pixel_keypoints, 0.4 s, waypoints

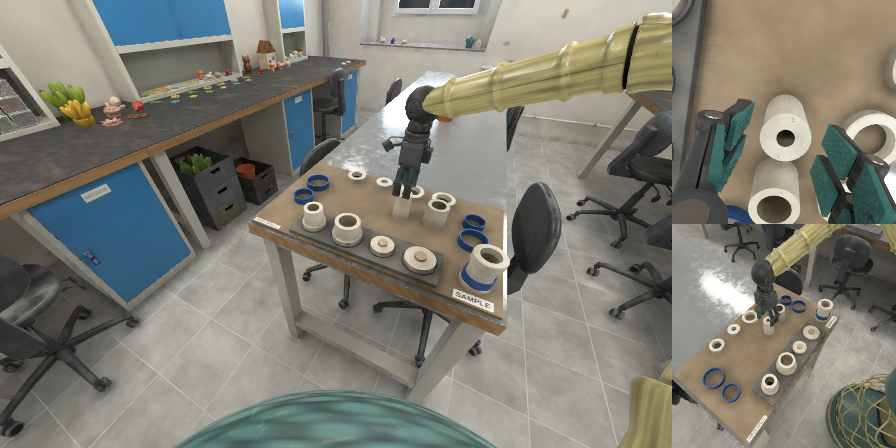R 211 -115 743, 0 74 67, 47 -59 66, 63. Base. Camera 1400, 0 -74 -67

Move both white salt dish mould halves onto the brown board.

R535402405523477399538446432 B500500500
